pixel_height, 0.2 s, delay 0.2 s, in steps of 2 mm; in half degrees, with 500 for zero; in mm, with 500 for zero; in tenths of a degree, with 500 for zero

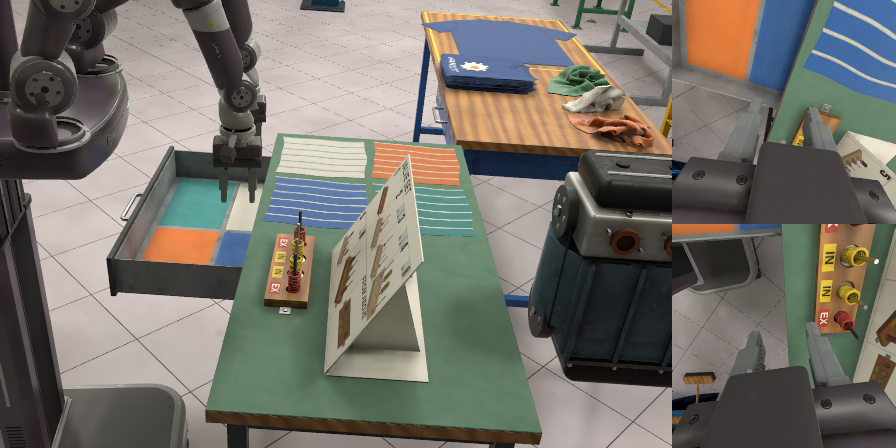R -160 709 1307, 0 100 0, 100 0 9, 46. L -171 710 1542, 0 100 0, 100 0 10, 46. Base. Camera 1732, 3 51 86, 100 -6 0

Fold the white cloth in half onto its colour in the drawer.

R238195511500500500500 L245147511500500500500 B502531497
